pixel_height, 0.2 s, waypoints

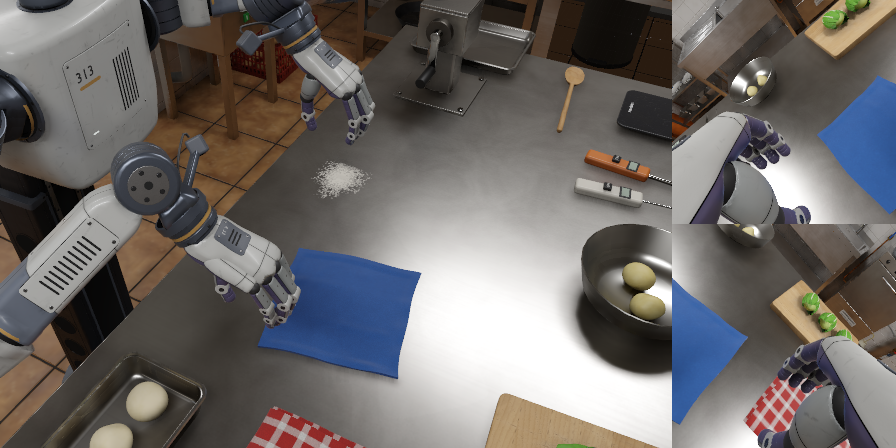R -97 642 533, 0 100 0, 98 0 -20, 54, tips 15 13 124, 21 81 126, 4 81 125, -12 82 122, -27 80 110. L 1 593 840, 0 100 0, -90 0 44, 54, tips 15 -12 125, 21 -81 126, 4 -81 125, -12 -82 122, -27 -81 110. Base. Camera 844, 1 69 72, 100 -1 0

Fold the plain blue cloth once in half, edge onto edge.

R255285182501490500481t500510500i500488500m500488500r500488500l500492499 L314155210500504500481t500490500i500512500m500512500r500511500l500509499 B500500500
